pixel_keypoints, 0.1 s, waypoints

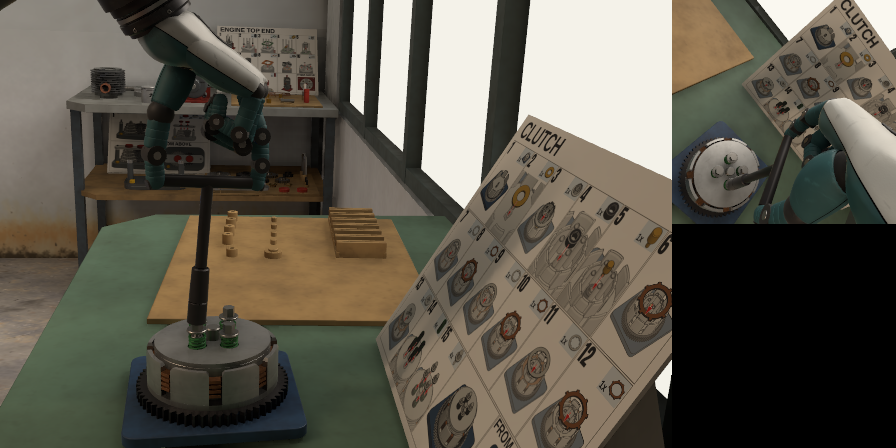R -110 -43 677, -11 97 24, 90 0 43, 51, tips 15 2 125, 15 91 125, 6 45 62, -10 43 56, -22 41 51. Base. Camera 1175, 4 -96 -28

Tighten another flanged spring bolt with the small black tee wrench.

R366209490331425499395423489t501515501i501484501m500500500r499500500l501498502 B500500500
